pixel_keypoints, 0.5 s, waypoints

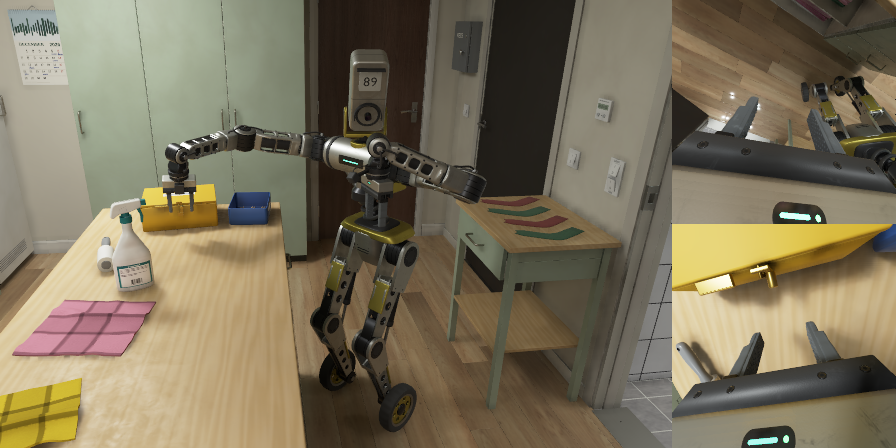R -550 -57 1810, -9 85 51, 96 -6 26, 60. L 113 -18 1450, -1 93 37, -37 -35 86, 70. Base. Camera 746, 1 -93 -37

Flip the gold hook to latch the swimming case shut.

R356414495342462489372461494 L540429500 B500500500
